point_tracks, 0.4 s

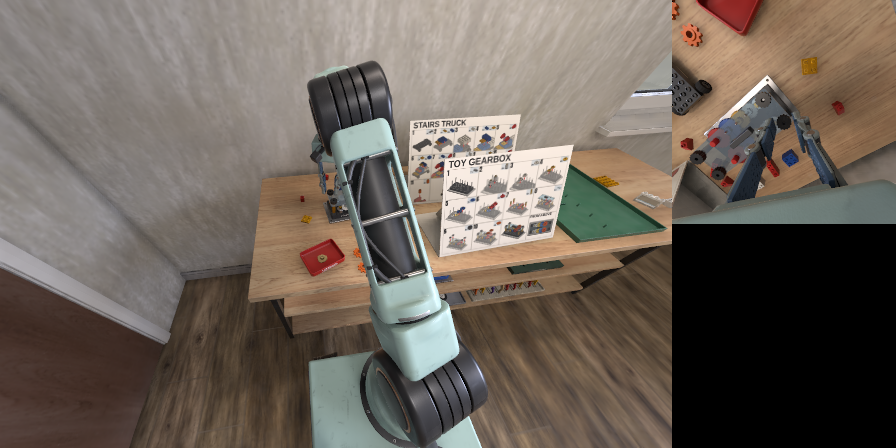R -21 -127 793, 0 68 74, -98 -14 12, 31. Base. Head -8 48. Camera 604, 0 -67 -74
0: (328.5, 156.8, 0.705)
1: (336.3, 187.9, 0.790)
2: (322.1, 186.2, 0.797)
base: (0.000, 0.000, 0.000)
head: (-0.138, 0.836)

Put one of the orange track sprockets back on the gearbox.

0: (328.4, 151.9, 0.691)
1: (336.1, 184.6, 0.774)
2: (322.1, 181.8, 0.784)
head: (-0.136, 0.834)
